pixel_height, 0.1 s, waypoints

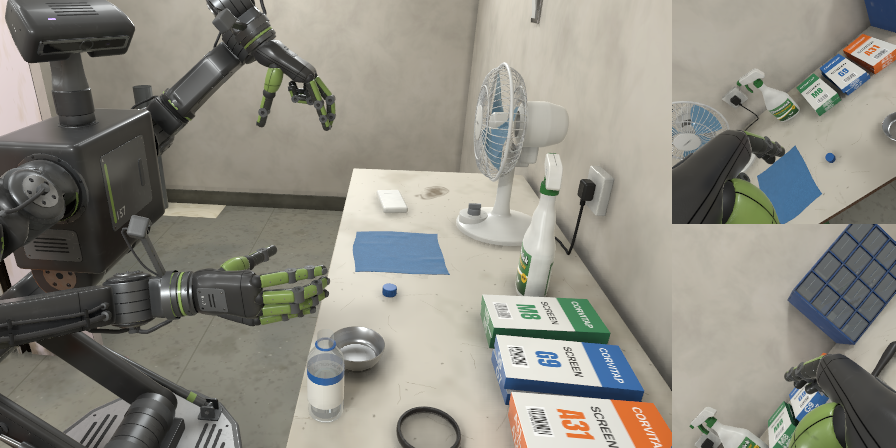R -58 346 624, 76 -3 65, 64 -9 -76, 96, tips 15 -12 123, 21 106 124, 4 106 125, -13 107 122, -28 104 102. L -72 210 890, 0 100 0, -99 0 11, 96, tips 15 12 123, 23 -106 124, 6 -106 125, -10 -40 66, -21 -39 60. Camera 540, 0 42 91, 100 -1 0

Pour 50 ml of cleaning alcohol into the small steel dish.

R290293172504528502500t500500500i500500500m500500500r500500500 L293121330t500500500i500500500m500500500r500500500l500500501
